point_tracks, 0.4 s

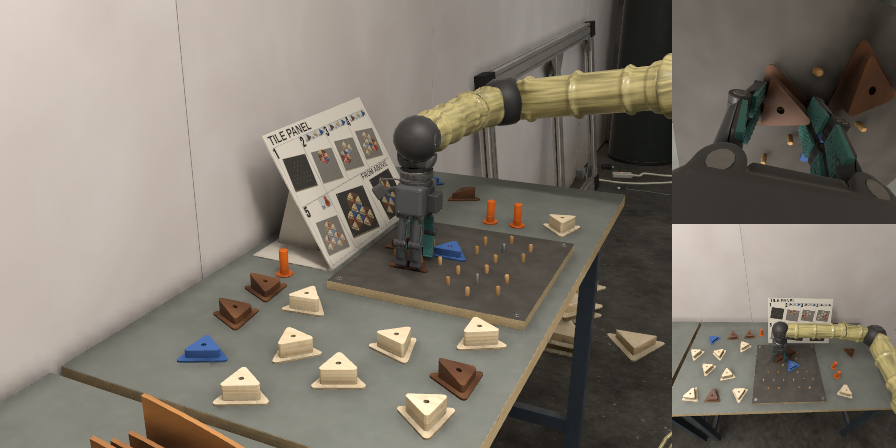R 156 57 1493, 2 94 35, 48 -32 82, 53. Base. Camera 625, -3 -94 -35
0: (415.1, 193.9, 1.451)
1: (406.7, 258.5, 1.464)
2: (421.4, 245.4, 1.523)
base: (0.000, 0.000, 0.000)

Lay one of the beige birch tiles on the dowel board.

0: (414.8, 184.6, 1.444)
1: (406.3, 249.6, 1.457)
2: (421.1, 236.8, 1.516)
